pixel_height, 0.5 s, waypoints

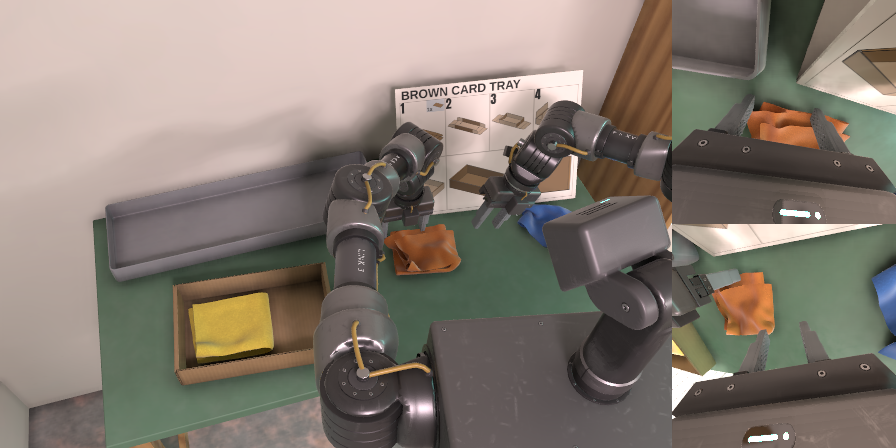R 302 1110 856, -34 94 -5, 91 34 25, 43. L 129 1189 900, -1 100 7, 98 -1 20, 79. Base. Camera 1203, -2 79 61, 100 2 0

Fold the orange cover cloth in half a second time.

R486221093 L406221033502508503492
